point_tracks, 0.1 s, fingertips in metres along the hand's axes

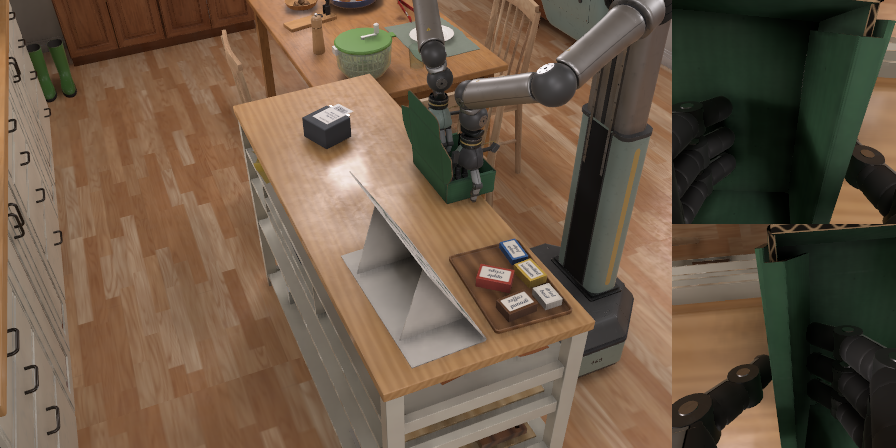R 308 -233 2204, 2 82 57, 34 53 -78, 20, tips 0 -14 145, 23 23 147, 0 23 147, -23 23 147. L 377 -103 2054, 2 80 59, 34 55 -76, 70, tips 0 45 144, 23 -44 146, 0 -43 146, -23 -43 146. Base. Camera 1259, -7 -78 -63
0: (436.5, 112.9, 2.135)
1: (431.3, 145.2, 2.219)
2: (437.0, 150.9, 2.188)
3 thumb: (0.000, -0.014, 0.145)
4 index: (0.023, 0.023, 0.147)
5 middle: (0.000, 0.023, 0.147)
6 ring: (-0.023, 0.023, 0.147)
10: (468.7, 151.6, 1.983)
11: (472.5, 195.6, 2.019)
12: (457.7, 179.6, 2.088)
13 thumb: (0.000, 0.045, 0.144)
14 index: (0.023, -0.044, 0.146)
15 middle: (0.000, -0.043, 0.146)
16 ring: (-0.023, -0.043, 0.146)
base: (0.000, 0.000, 0.000)

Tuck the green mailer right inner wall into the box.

0: (437.3, 115.9, 2.136)
1: (432.4, 148.1, 2.218)
2: (435.9, 151.9, 2.200)
3 thumb: (0.000, -0.006, 0.141)
4 index: (0.023, 0.016, 0.145)
5 middle: (0.000, 0.017, 0.145)
6 ring: (-0.023, 0.017, 0.145)
10: (469.3, 153.5, 1.986)
11: (473.4, 197.7, 2.019)
12: (458.5, 182.2, 2.089)
14 index: (0.023, -0.034, 0.147)
